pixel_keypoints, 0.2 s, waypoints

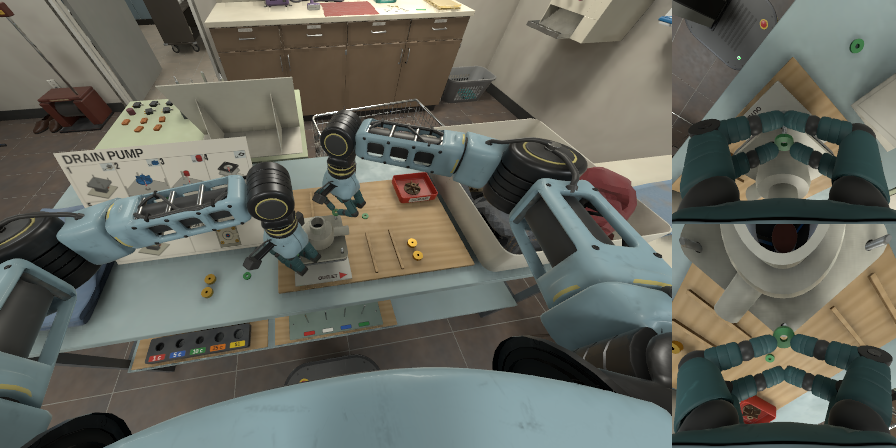R 12 -39 599, 0 58 81, -80 -48 35, 10, tips 19 -13 108, 19 13 108, -19 6 108, -19 -6 108. L -98 80 513, 0 58 82, -80 -49 34, 0, tips 19 6 108, 19 -7 108, -19 -13 108, -19 14 108. Base. Head -9 54. Camera 583, 0 -58 -82

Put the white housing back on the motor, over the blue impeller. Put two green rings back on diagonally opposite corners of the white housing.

R504428507506481509500476503t500502499i500497499m500497499r500503498 L447508507453548505460555506t500499499i500503498m500503498r500498498
